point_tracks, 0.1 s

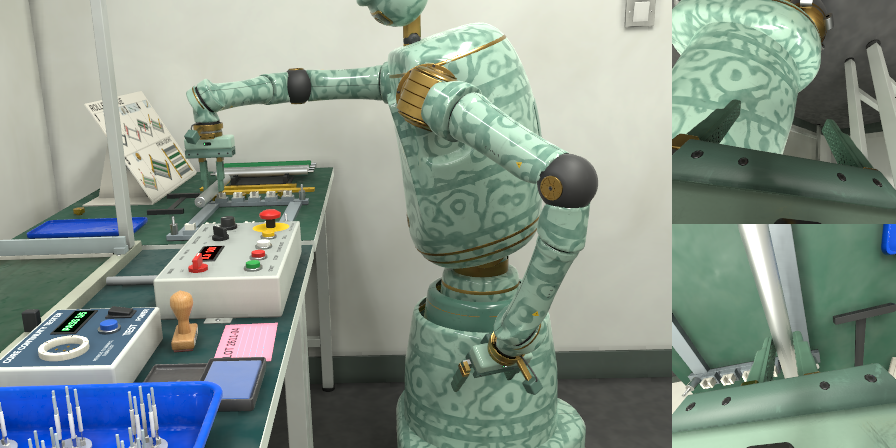R -294 -90 1730, 5 97 25, -100 3 7, 24. L 296 311 1447, -16 60 78, -95 13 -29, 110. Base. Camera 1165, -4 -97 -25
0: (208.1, 135.7, 1.700)
1: (221.8, 185.2, 1.729)
2: (203.6, 185.8, 1.732)
10: (502.4, 350.0, 1.354)
11: (453.0, 384.2, 1.428)
12: (510.5, 371.8, 1.466)
base: (0.000, 0.000, 0.000)

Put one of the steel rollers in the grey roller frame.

0: (208.0, 135.7, 1.697)
1: (219.7, 185.3, 1.726)
2: (205.4, 185.8, 1.729)
10: (502.5, 350.0, 1.354)
11: (453.1, 384.1, 1.429)
12: (510.6, 371.8, 1.466)
